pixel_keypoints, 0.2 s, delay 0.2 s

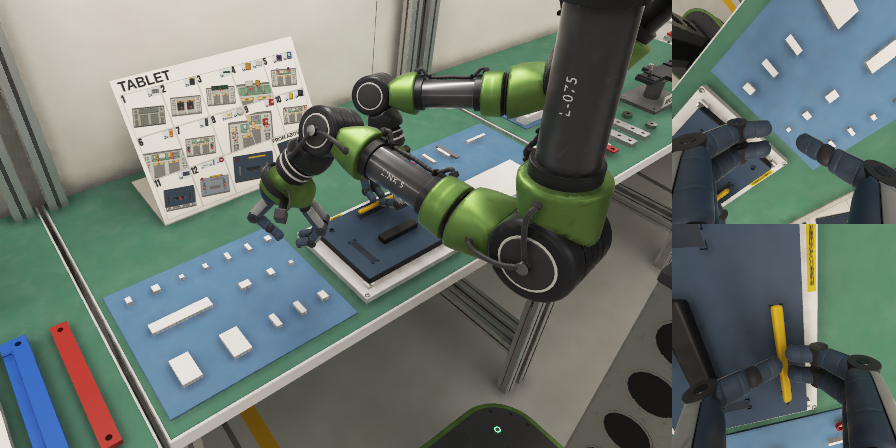R 90 -44 1125, -11 68 72, -59 -63 51, 3, tips 0 -10 129, 12 10 131, -12 10 130. L -79 29 937, -2 77 64, -99 -12 12, 23, tips 0 20 129, 12 -20 130, -12 -20 131. Base. Camera 722, 2 -77 -64

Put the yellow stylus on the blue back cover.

R552404505544473506540466503t500501500i500497499m500497498 L451439500t500501500i500500500m500500500 B500500500
